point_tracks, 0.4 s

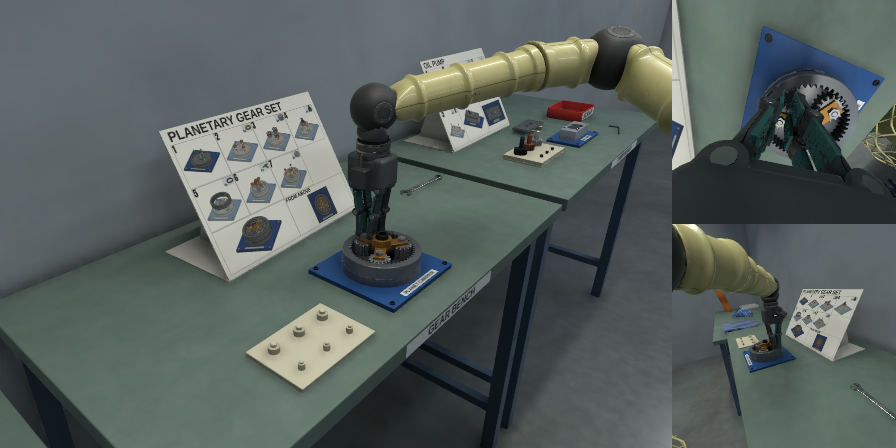R 68 3 1016, 0 90 44, 79 27 -55, 12. Base. Camera 530, 0 -90 -44
0: (371.5, 166.3, 0.963)
1: (362.9, 222.1, 1.025)
2: (376.5, 226.5, 1.007)
base: (0.000, 0.000, 0.000)

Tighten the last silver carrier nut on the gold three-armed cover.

0: (371.7, 165.8, 0.963)
1: (360.7, 220.8, 1.029)
2: (380.0, 227.2, 1.003)
